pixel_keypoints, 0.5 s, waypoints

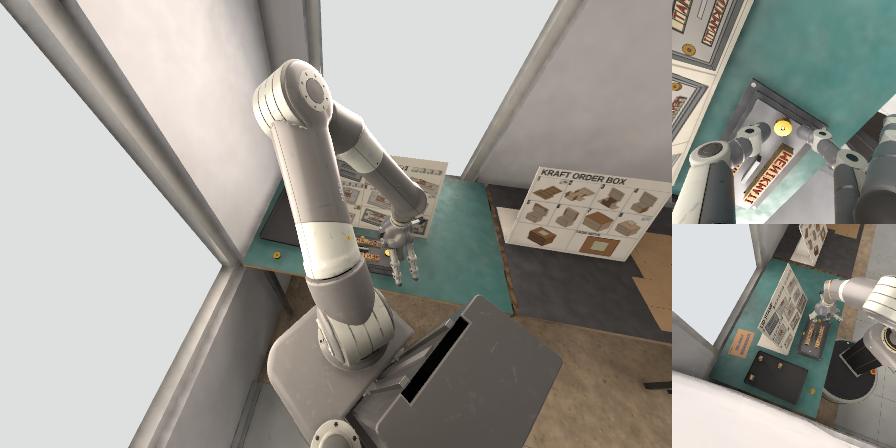R 194 96 884, 0 59 81, 33 76 -56, 34, tips 0 -30 176, 30 125 157, 0 27 178, -30 125 157. Base. Head -42 54. Camera 829, 0 -59 -81

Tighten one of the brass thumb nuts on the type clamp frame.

R558511508549532504554546511t500500501i500500500m500499500r500499501 B500500500
